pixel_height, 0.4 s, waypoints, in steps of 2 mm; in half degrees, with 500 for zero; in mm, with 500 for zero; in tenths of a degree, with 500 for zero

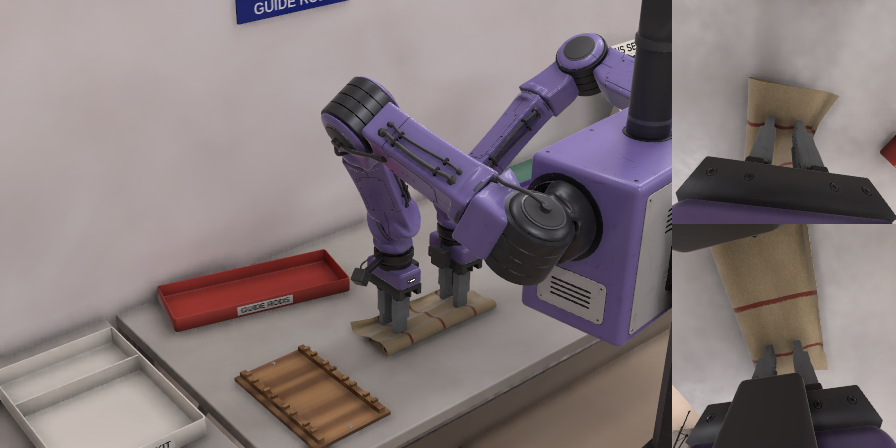R 200 988 1596, 0 100 0, -59 0 81, 26. L 84 988 1512, 0 100 0, -59 0 81, 26. Base. Camera 1815, -1 46 89, 100 2 0

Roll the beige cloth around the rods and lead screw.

R459299413500500500501 L399326413500500500501 B500500500
